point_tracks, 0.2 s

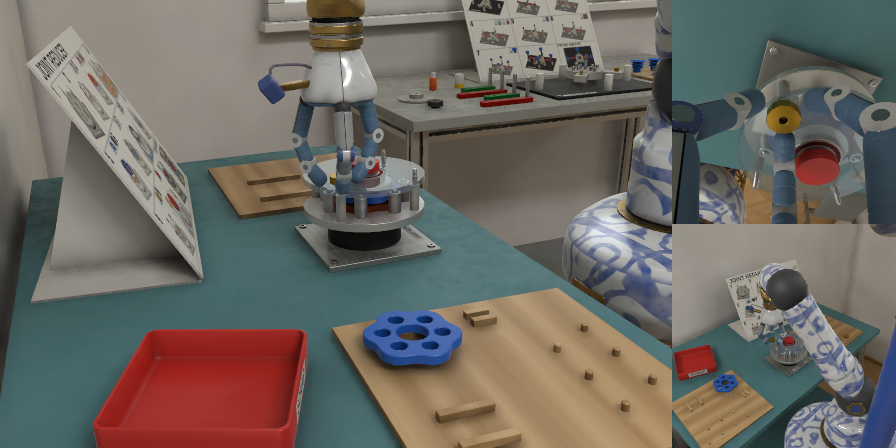R 5 -57 847, 3 93 36, -13 -35 93, 33, tips 0 -24 146, 22 13 147, -21 13 147. Base. Camera 361, -3 -93 -36
0: (336.2, 72.8, 0.804)
1: (342.0, 181.6, 0.822)
2: (336.0, 168.5, 0.871)
3: (0.000, -0.024, 0.146)
4: (0.022, 0.013, 0.147)
5: (-0.021, 0.013, 0.147)
base: (0.000, 0.000, 0.000)

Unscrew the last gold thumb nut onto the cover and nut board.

0: (336.4, 73.1, 0.804)
1: (330.6, 181.7, 0.824)
2: (347.3, 168.8, 0.870)
